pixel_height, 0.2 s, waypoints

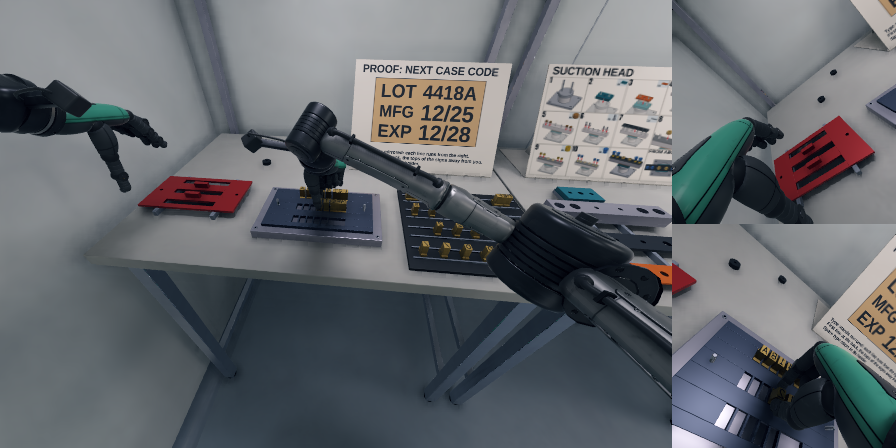R -35 332 450, 0 100 0, 12 0 99, 5, tips 14 33 125, 16 60 126, 7 45 63, -10 43 56, -22 42 51. L -356 222 415, 3 97 24, -10 24 -97, 96, tips 15 12 123, 21 -106 124, 4 -106 125, -13 -107 122, -28 -104 102. Base. Camera 373, 1 67 74, 100 -1 0

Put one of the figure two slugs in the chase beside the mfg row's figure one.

R318199041500500500503t500498499i499502500m500499501r500500500l500500500 L142161150
